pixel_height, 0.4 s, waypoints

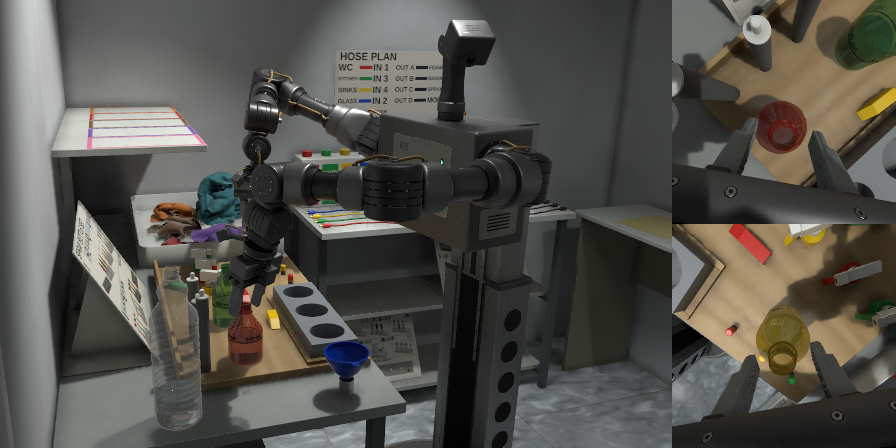R -205 514 1712, -1 100 -3, -96 0 27, 55. L -175 553 1255, -25 95 18, 58 0 81, 55. Base. Camera 695, 1 29 96, 100 -2 0

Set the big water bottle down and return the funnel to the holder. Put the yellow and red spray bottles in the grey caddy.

R255223180500500500494 L244304142500500500494 B500500500
